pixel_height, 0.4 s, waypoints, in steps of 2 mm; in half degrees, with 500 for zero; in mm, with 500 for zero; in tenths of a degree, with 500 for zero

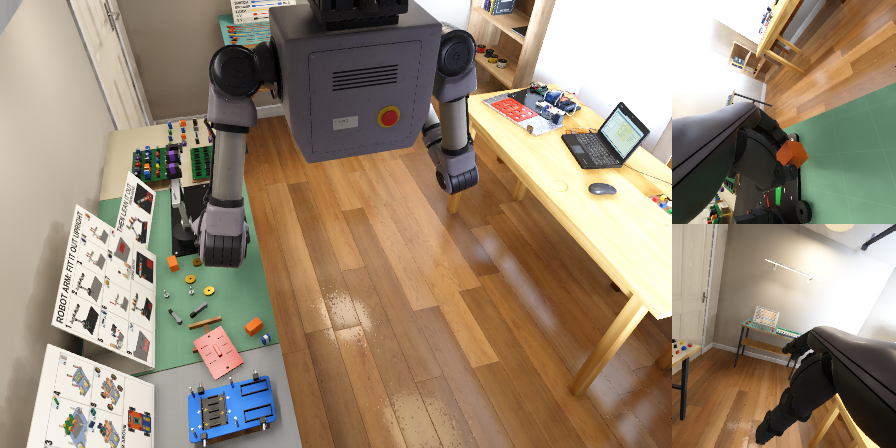R 171 700 1404, -37 86 34, -2 -38 92, 96, tips 15 -12 123, 26 105 124, 5 106 125, -16 106 122, -40 102 103. L -330 1067 1045, -30 91 28, -67 1 -74, 21, tips 15 -28 124, 22 -64 126, 5 -64 125, -12 -42 57, -27 -38 52. Base. Camera 1947, 0 69 73, 100 0 0

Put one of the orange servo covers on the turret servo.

R388082623500500499500 L222226472507440500485t503480494i499512496m500508497r500499499l500499499 B500500500
